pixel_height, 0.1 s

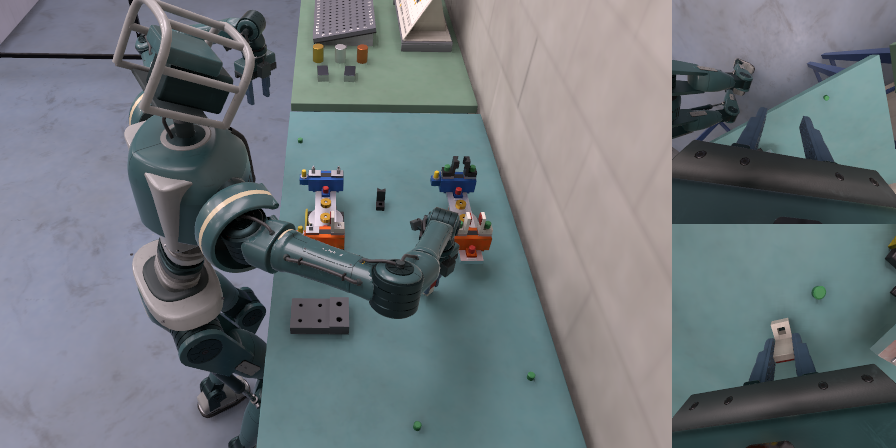R 244 1069 872, 0 100 0, 73 0 68, 23. L -204 880 1395, 1 100 0, 68 0 73, 47. Base. Camera 1110, 1 70 71, 100 -2 0

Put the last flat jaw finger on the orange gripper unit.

R424273074500492500477 L257095230 B500500500
